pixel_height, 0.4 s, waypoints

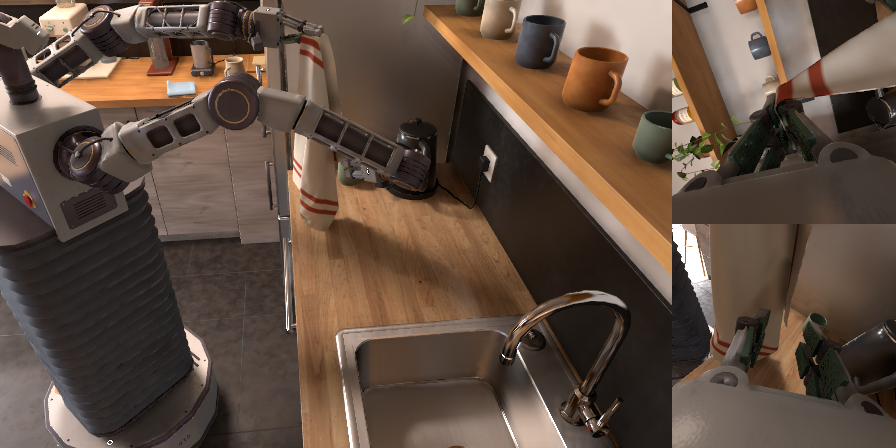R 62 646 1099, -47 41 79, 86 1 51, 46. L -46 340 1195, 98 7 -18, -7 100 1, 2. Camera 898, 1 61 79, 100 -1 0

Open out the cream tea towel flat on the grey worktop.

R358159256502493501500 L314033558500500500498
